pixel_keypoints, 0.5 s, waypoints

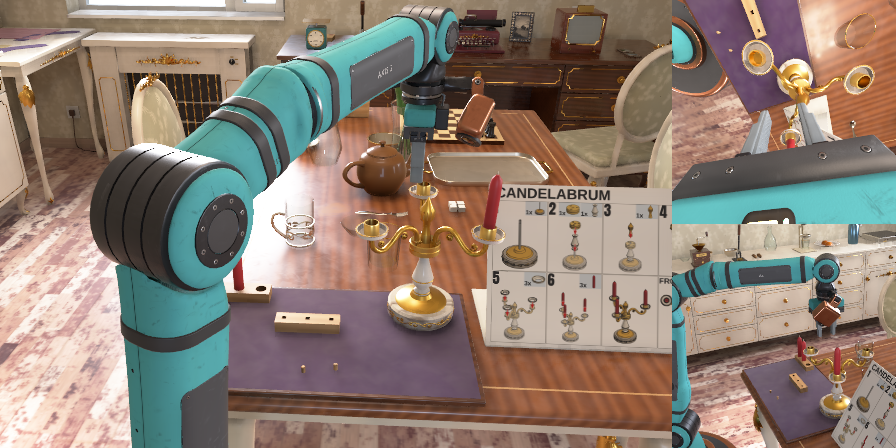R 138 -92 1051, 0 89 46, 16 -45 88, 38. Camera 730, 0 -89 -46

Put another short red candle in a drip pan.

R472367572470470571475451567
